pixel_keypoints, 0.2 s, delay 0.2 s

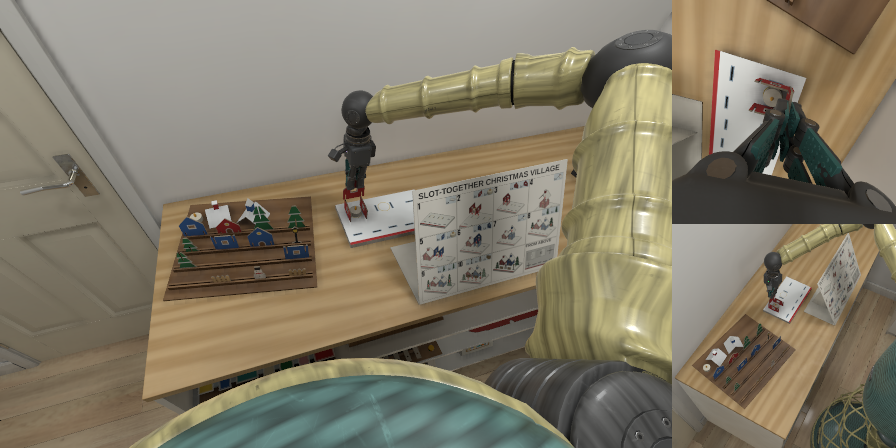R 56 -123 926, 0 66 75, -26 -72 64, 2. Base. Head -24 49. Camera 740, 0 -66 -75

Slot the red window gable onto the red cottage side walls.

R520392514518443516516439510 B500500500
